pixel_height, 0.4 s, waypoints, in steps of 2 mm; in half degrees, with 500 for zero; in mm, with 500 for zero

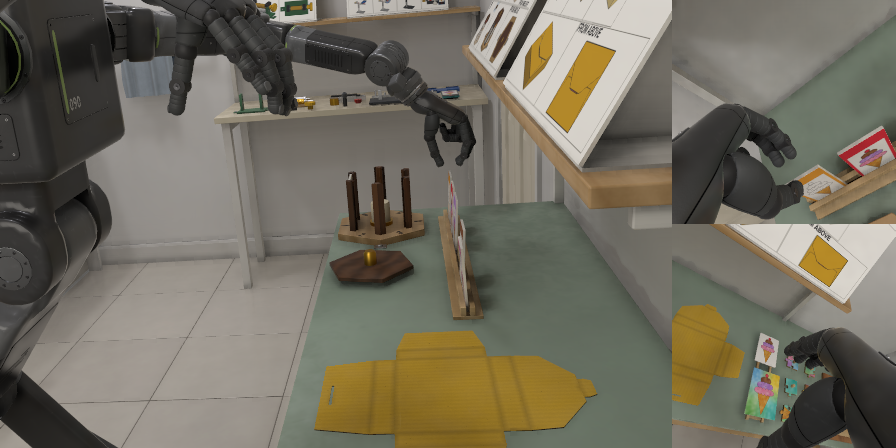R -111 96 699, 0 100 0, 94 0 -33, 96, tips 15 -12 123, 21 106 124, 4 106 125, -13 107 122, -28 104 102. L 193 342 1394, 3 100 0, -100 3 9, 22, tips 15 -28 125, 24 -65 125, 6 -65 125, -10 -40 66, -22 -39 59. Camera 1259, -3 31 95, 100 9 0

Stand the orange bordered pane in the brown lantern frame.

R229100581 L451176439500500499501t500501500i500500500m500500500r500500500l500500500
